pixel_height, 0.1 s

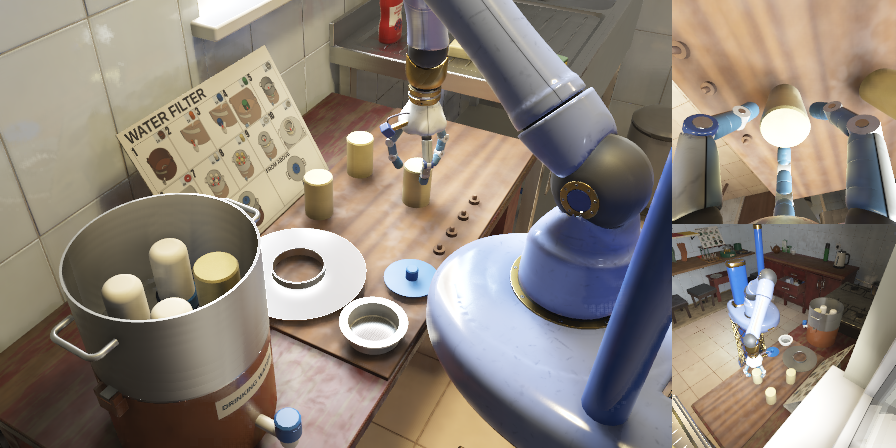R 157 712 1086, 0 100 0, -12 0 99, 65, tips 0 -41 147, 35 21 147, -35 21 147. Base. Camera 805, -1 62 79, 100 1 0

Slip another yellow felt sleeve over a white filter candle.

R418166090500500500501t500500500i500500500m500500500 B500500500
